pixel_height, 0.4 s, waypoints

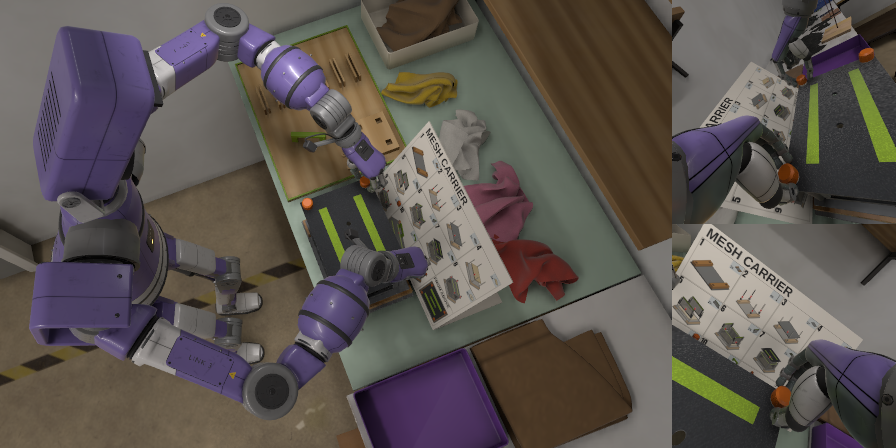R 94 1226 344, -1 100 -1, 95 1 32, 28, tips 15 25 124, 24 69 126, 6 68 126, -10 40 64. L 9 1223 569, -1 100 1, -79 -1 61, 27, tips 15 -26 124, 24 -68 125, 6 -68 125, -10 -40 63. Base. Camera 1414, -5 94 35, 100 5 0

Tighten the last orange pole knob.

R404269188501422500499t500500500i500500500m500500500r500500501 L365179190500417499501t500500500i500500500m500501500r500500503 B500500500
